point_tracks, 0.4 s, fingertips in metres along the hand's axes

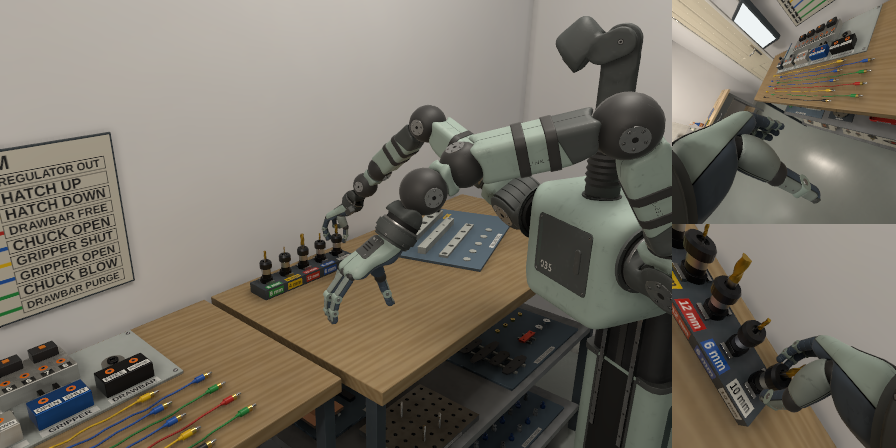R 1 42 1709, 3 94 34, -84 -16 52, 41, tips 12 12 104, 20 66 105, 5 66 105, -8 34 55. L 38 127 874, 3 94 35, 94 -14 30, 81, tips 13 10 103, 18 -89 104, 3 -89 105, -11 -90 102. Base. Camera 1579, -3 -94 -35
0: (334.1, 199.2, 1.668)
1: (343.8, 238.8, 1.693)
2: (326.9, 235.3, 1.725)
3 thumb: (0.012, 0.012, 0.104)
4 index: (0.020, 0.066, 0.105)
5 middle: (0.005, 0.066, 0.105)
6 ring: (-0.008, 0.034, 0.055)
10: (358.2, 232.6, 0.832)
11: (389.1, 299.0, 0.889)
12: (328.5, 310.8, 0.859)
13 thumb: (0.013, 0.010, 0.103)
14 index: (0.018, -0.089, 0.104)
15 middle: (0.003, -0.089, 0.105)
16 ring: (-0.011, -0.090, 0.102)
base: (0.000, 0.000, 0.000)

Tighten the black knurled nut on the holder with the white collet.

0: (334.4, 199.4, 1.670)
1: (343.6, 236.2, 1.718)
2: (327.1, 238.4, 1.703)
3 thumb: (0.012, 0.017, 0.104)
4 index: (0.020, 0.061, 0.105)
5 middle: (0.005, 0.061, 0.105)
10: (358.2, 232.6, 0.832)
11: (388.9, 299.0, 0.889)
12: (328.4, 310.7, 0.859)
